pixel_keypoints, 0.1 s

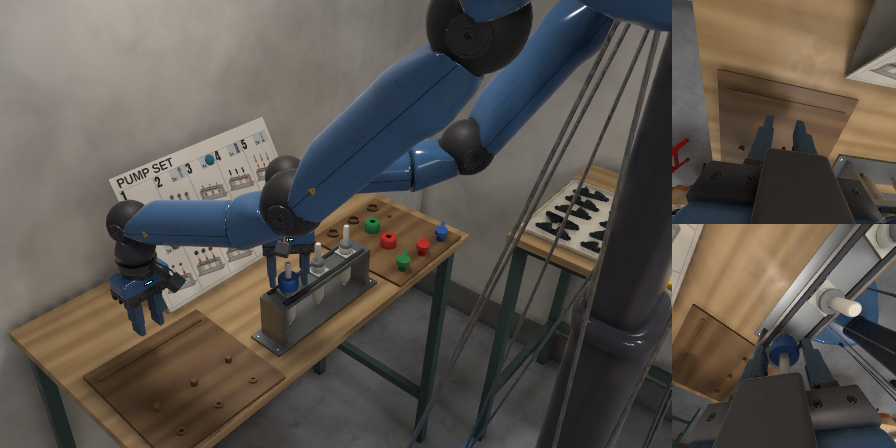R -92 103 1239, -3 83 56, 99 -6 14, 50. L -349 182 1197, -2 83 55, 66 -41 64, 30. Base. Camera 1710, 2 -83 -55

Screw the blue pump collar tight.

R451502500435580500468576500 L303569500324635500301655500 B500500500
